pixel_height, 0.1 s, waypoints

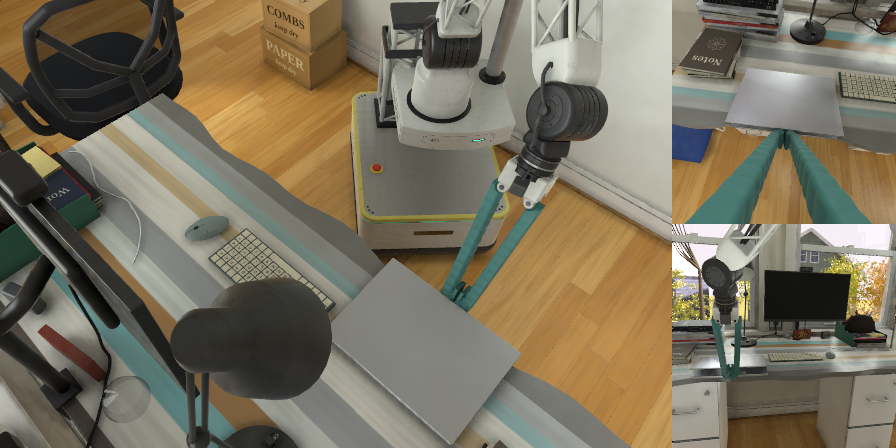R 250 938 508, -28 92 -29, -73 0 68, 0. Camera 976, 0 81 59, 100 0 0

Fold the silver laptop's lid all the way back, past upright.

R458289070501501499501
